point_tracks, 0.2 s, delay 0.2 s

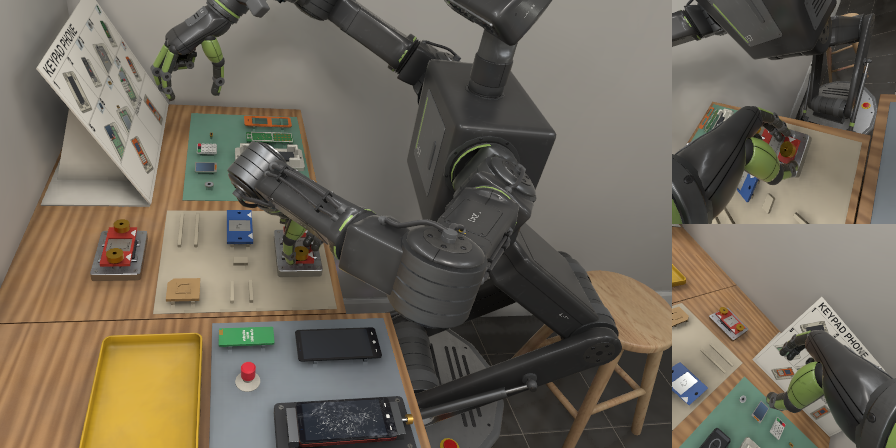R -248 -232 984, -12 79 60, -92 15 -37, 62, tips 15 8 124, 24 85 125, 7 85 125, -10 41 66, -21 39 60. L -57 44 953, -12 80 59, -55 45 -71, 40, tips 15 -20 124, 24 -75 125, 6 -74 125, -10 -41 65, -21 -39 59. Camera 656, 12 -79 -60
0: (189.1, 18.8, 0.913)
1: (215.3, 87.3, 1.000)
2: (167.1, 90.2, 0.969)
3: (0.015, 0.008, 0.124)
4: (0.024, 0.085, 0.125)
5: (0.007, 0.085, 0.125)
6: (-0.010, 0.041, 0.066)
7: (-0.021, 0.039, 0.060)
10: (306.9, 189.5, 0.881)
11: (289.9, 257.9, 0.932)
12: (311.0, 240.7, 0.974)
13: (0.015, -0.020, 0.124)
14: (0.024, -0.075, 0.125)
15: (0.006, -0.074, 0.125)
16: (-0.010, -0.041, 0.065)
17: (-0.021, -0.039, 0.059)

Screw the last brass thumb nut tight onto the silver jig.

0: (189.0, 18.8, 0.913)
1: (215.3, 87.3, 1.000)
2: (166.9, 90.2, 0.969)
5: (0.007, 0.086, 0.125)
7: (-0.021, 0.039, 0.059)
10: (307.5, 183.6, 0.875)
11: (290.5, 252.9, 0.925)
12: (311.6, 235.6, 0.967)
13: (0.014, -0.019, 0.124)
14: (0.024, -0.074, 0.125)
16: (-0.010, -0.040, 0.066)
